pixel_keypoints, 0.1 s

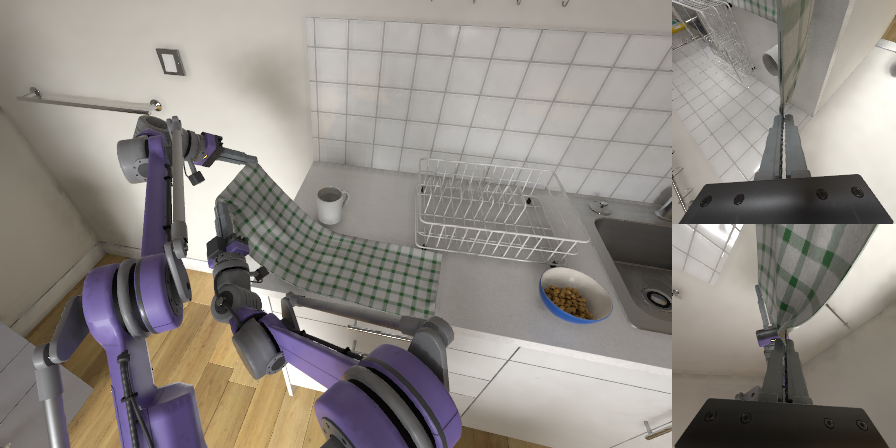R -260 -32 734, -32 -78 54, -79 53 29, 3. L -224 -167 859, 69 7 72, -68 41 61, 3. Camera 707, 0 -72 -69

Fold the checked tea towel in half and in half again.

R390534481384465482380470479 L368378482411399486416389480
